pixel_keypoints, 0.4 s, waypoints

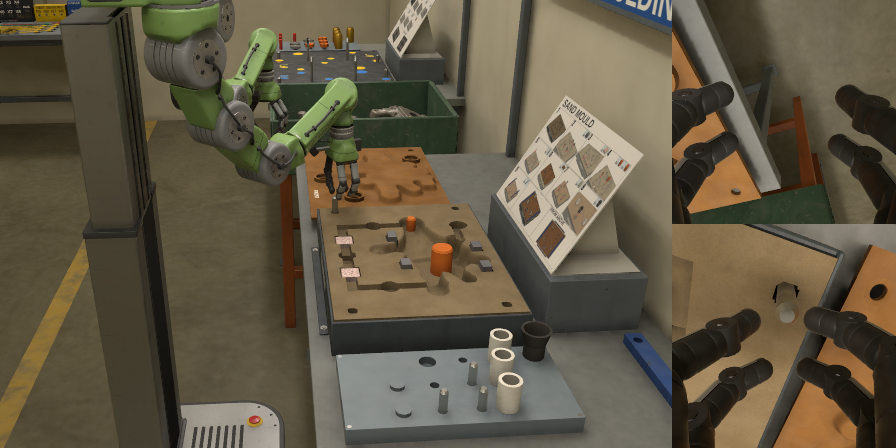R 15 -87 1900, 1 90 44, -41 -40 82, 26, tips 18 -22 146, 18 20 146, -18 16 145, -18 -16 145. L -209 -286 2198, 0 90 43, -97 -11 22, 63, tips 18 39 147, 18 -39 147, -18 -39 147, -18 39 147. Base. Camera 891, 0 -90 -43

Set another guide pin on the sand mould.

R523405430527479433521469432t500500500i500502500m500505501r500495501 L428299500417355500443359500t500499500i500500500m500500500r500500500 B500500500
